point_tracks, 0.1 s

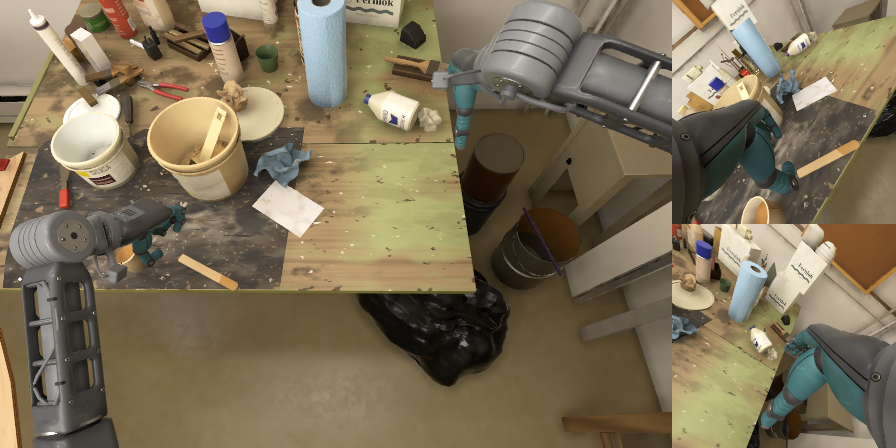R 187 -175 619, 4 46 89, 1 -89 46, 96, tips 15 -12 123, 21 106 124, 4 106 125, -13 107 122. L -309 33 740, 4 46 89, -44 80 -40, 27, tips 16 -17 108, 17 -72 108, 6 -44 74, -10 -40 66. Base. Camera 1587, -4 -46 -89
0: (476.4, 44.7, 0.513)
1: (459.7, 140.1, 0.593)
2: (450.2, 83.3, 0.646)
3: (0.015, -0.012, 0.123)
4: (0.021, 0.106, 0.124)
5: (0.004, 0.106, 0.125)
6: (-0.013, 0.107, 0.122)
10: (138.8, 209.6, 0.634)
11: (161.7, 251.4, 0.731)
12: (176.9, 230.8, 0.750)
13: (0.016, -0.017, 0.108)
14: (0.017, -0.072, 0.108)
15: (0.006, -0.044, 0.074)
16: (-0.010, -0.040, 0.066)
base: (0.000, 0.000, 0.000)

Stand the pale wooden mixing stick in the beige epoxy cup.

0: (476.6, 45.0, 0.513)
1: (459.9, 140.3, 0.593)
2: (450.3, 83.6, 0.646)
10: (146.3, 218.5, 0.666)
11: (167.6, 255.9, 0.765)
12: (180.6, 238.6, 0.781)
13: (0.015, -0.021, 0.108)
14: (0.018, -0.066, 0.106)
15: (0.006, -0.043, 0.073)
16: (-0.010, -0.040, 0.065)
